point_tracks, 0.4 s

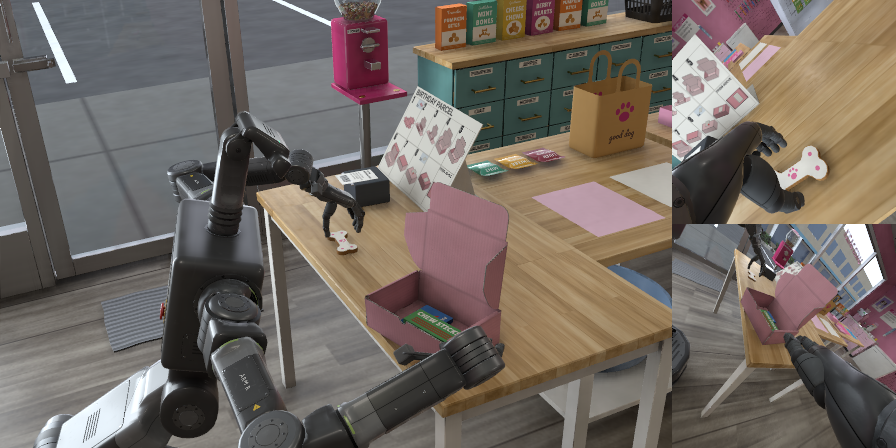R 218 282 1274, 9 80 59, 20 -60 78, 30, tips 55 104 74, 27 143 97, 5 153 102, -18 145 97, -40 123 85. L 18 16 2039, 5 89 45, -96 17 -23, 69, tips 15 -4 125, 21 -88 125, 4 -89 125, -12 -89 122, -28 -91 109. Base. Camera 1738, -5 -89 -45
0: (465.3, 340.0, 1.203)
1: (463.5, 401.9, 1.255)
2: (465.4, 379.3, 1.293)
3: (0.055, 0.104, 0.074)
4: (0.027, 0.143, 0.097)
5: (0.005, 0.153, 0.102)
6: (-0.018, 0.145, 0.097)
7: (-0.040, 0.123, 0.085)
10: (339.7, 188.3, 1.985)
11: (326.0, 231.8, 2.028)
12: (357.5, 226.1, 2.049)
13: (0.015, -0.004, 0.125)
14: (0.021, -0.088, 0.125)
15: (0.004, -0.089, 0.125)
16: (-0.012, -0.089, 0.122)
17: (-0.028, -0.091, 0.109)
base: (0.000, 0.000, 0.000)

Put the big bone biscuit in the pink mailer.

0: (465.1, 340.8, 1.203)
1: (463.3, 402.7, 1.255)
2: (465.3, 380.0, 1.293)
5: (0.005, 0.154, 0.101)
10: (339.6, 200.0, 2.001)
11: (326.1, 243.1, 2.044)
12: (357.4, 237.1, 2.066)
14: (0.021, -0.089, 0.125)
17: (-0.028, -0.091, 0.108)
